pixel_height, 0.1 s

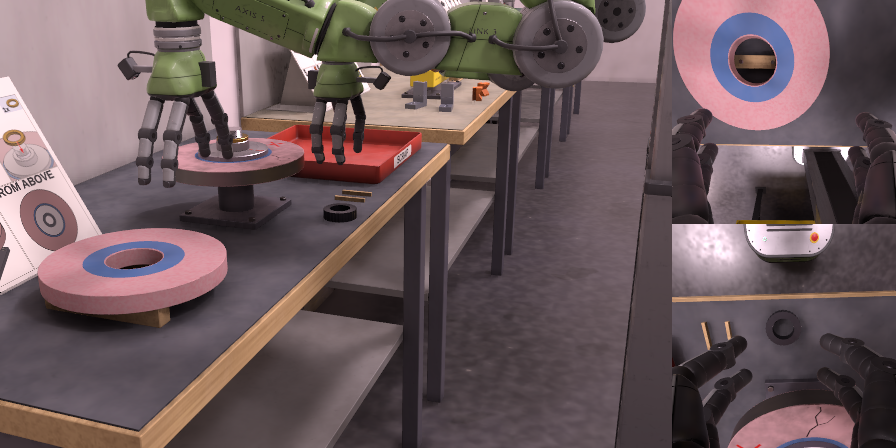R 0 316 1309, 0 100 0, -37 0 -93, 66, tips 18 -41 147, 18 41 146, -18 41 147, -18 -40 147. L -204 258 1017, 0 100 0, 37 0 93, 126, tips 18 74 147, 18 -74 147, -18 -74 147, -18 74 147. Base. Camera 439, -1 33 95, 100 2 0

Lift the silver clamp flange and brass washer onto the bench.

R336130156500500499501t500499500i500501500m500500500r500500500 L187161181 B500500500
